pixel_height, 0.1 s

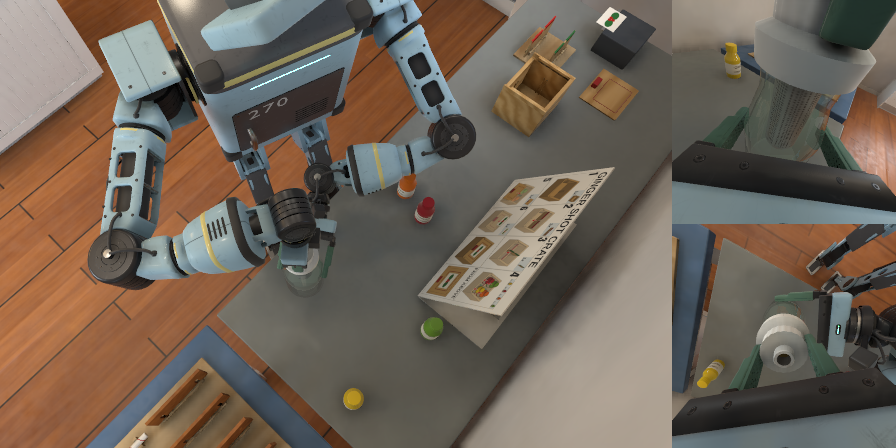R -75 1004 330, -1 100 0, 5 0 100, 57. L -75 1118 330, -19 34 -92, -98 0 20, 93. Base. Camera 1219, 0 93 37, 100 0 0

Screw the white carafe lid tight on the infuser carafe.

R299252212500514500490 L302267100500500500491 B500500500
